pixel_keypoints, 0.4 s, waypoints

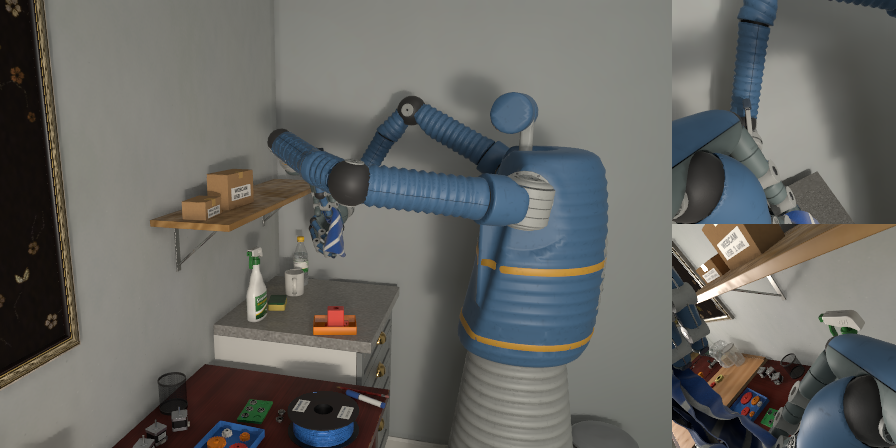R -6 73 1954, 26 65 -71, -96 19 -19, 0, tips 26 66 199, 37 86 201, 7 82 200, -22 81 193. L -21 -47 1814, 26 92 31, -33 39 -86, 0, tips 25 -64 198, 38 -84 201, 7 -81 199, -22 -81 194. Camera 1637, 0 -98 -21

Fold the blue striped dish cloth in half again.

R497480509503516513498516513t503530488i500481492m501491495r500500500 L483430504492483502495478506t505473490i498519493m501505498r500500500
